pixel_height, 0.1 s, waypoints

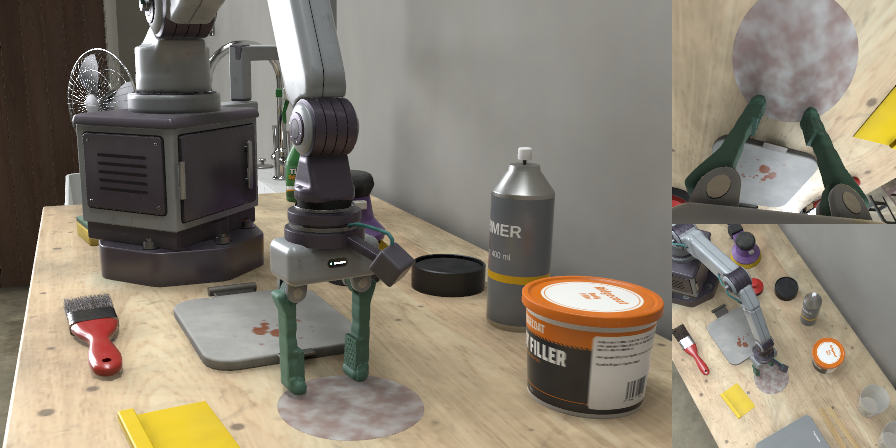R -10 282 660, 0 100 0, -88 0 -47, 46. Camera 299, 0 22 98, 100 0 0

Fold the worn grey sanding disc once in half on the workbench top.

R324369015500500500494
